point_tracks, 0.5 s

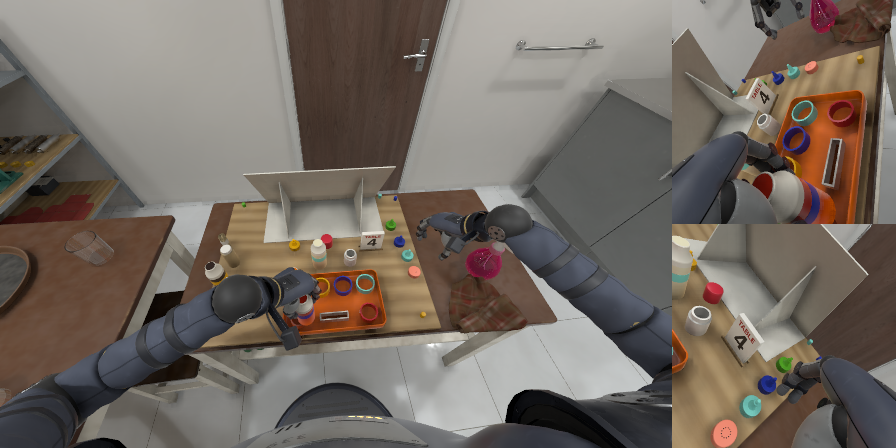R 261 58 664, 0 64 77, -47 -68 56, 60, tips 15 9 124, 24 84 125, 6 84 125, -10 40 66, -21 39 59. L -77 191 581, -1 64 77, -66 57 -49, 37, tips 16 -18 124, 24 -71 125, 6 -70 125, -10 -43 56, -22 -41 51. Base. Camera 702, 0 -64 -77
0: (446.4, 215.1, 0.572)
1: (441.4, 255.5, 0.641)
2: (421.1, 234.0, 0.687)
3: (0.015, 0.009, 0.124)
4: (0.024, 0.084, 0.125)
5: (0.006, 0.084, 0.125)
6: (-0.010, 0.040, 0.066)
7: (-0.021, 0.039, 0.059)
10: (297.1, 280.0, 0.489)
11: (293.5, 312.4, 0.567)
12: (311.0, 294.9, 0.595)
13: (0.016, -0.018, 0.124)
14: (0.024, -0.071, 0.125)
15: (0.006, -0.070, 0.125)
16: (-0.010, -0.043, 0.056)
17: (-0.022, -0.041, 0.051)
base: (0.000, 0.000, 0.000)

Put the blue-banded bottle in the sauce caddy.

0: (446.3, 215.1, 0.572)
1: (441.4, 255.5, 0.642)
2: (421.1, 233.9, 0.687)
3: (0.015, 0.008, 0.124)
10: (337.2, 249.1, 0.541)
11: (331.0, 280.6, 0.623)
12: (342.3, 270.0, 0.643)
13: (0.016, -0.040, 0.119)
14: (0.023, -0.058, 0.122)
15: (0.006, -0.059, 0.121)
17: (-0.021, -0.041, 0.051)
